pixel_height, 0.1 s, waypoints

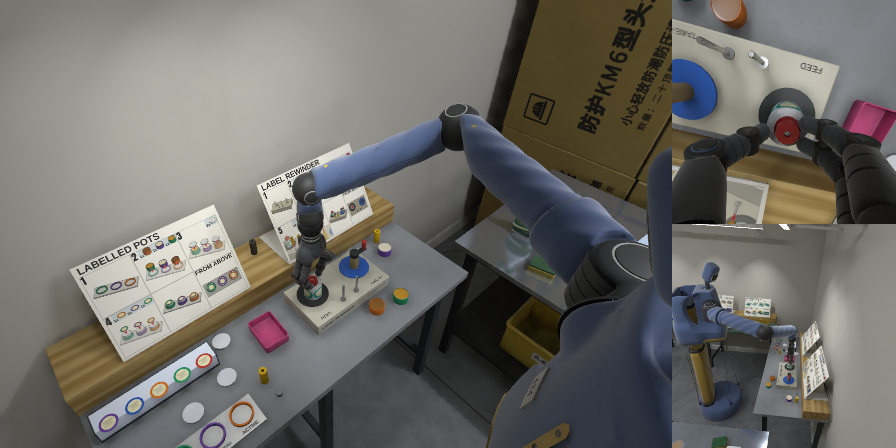R -75 1017 905, -1 100 2, -62 1 -79, 36, tips 0 -30 176, 15 29 178, -15 28 178. Base. Camera 1155, 0 66 75, 100 0 0

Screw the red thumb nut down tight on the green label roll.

R311276138500451499499t500501500i500500500m500500500 B500500500
